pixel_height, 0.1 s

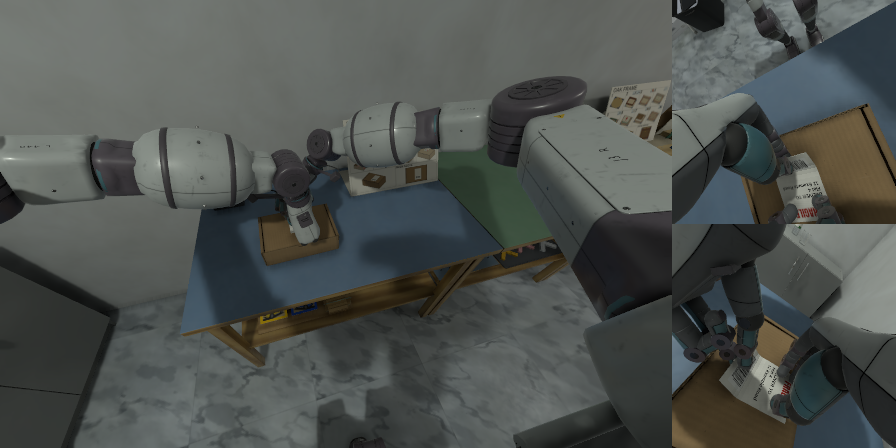R -132 551 536, 1 100 0, -96 1 -28, 27, tips 22 33 153, 30 81 154, 6 81 153. L -106 545 460, -15 79 59, -46 -59 67, 0, tips 21 -51 153, 25 -64 155, 9 -55 79. Base. Head -13 48. Camera 645, 0 75 66, 100 0 0

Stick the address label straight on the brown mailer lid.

R297216081500500500497t499504500i500500500m500501500 L302229098499500500500t501513501i500501500m500500500 B500500500 E500500
